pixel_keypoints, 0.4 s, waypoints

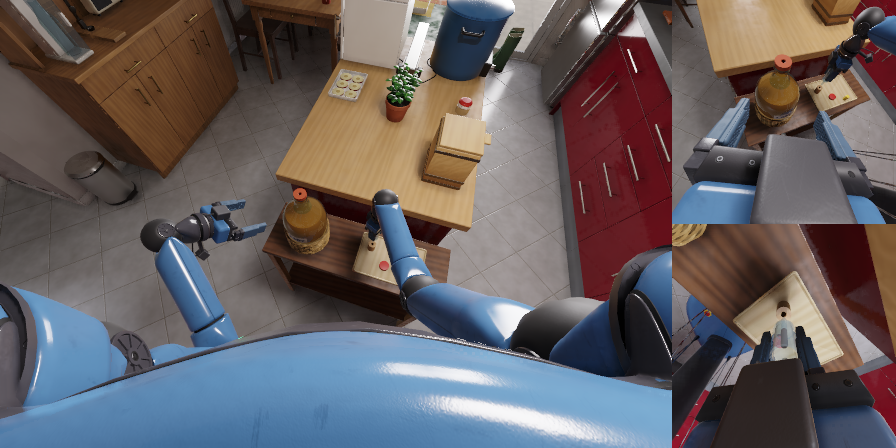R 152 36 983, 0 48 88, 69 -64 34, 33. L -242 -23 726, 60 -22 77, 68 65 -35, 94. Camera 1752, 0 -47 -88

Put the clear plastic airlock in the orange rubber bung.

R536442349529477371533472361 L373500500
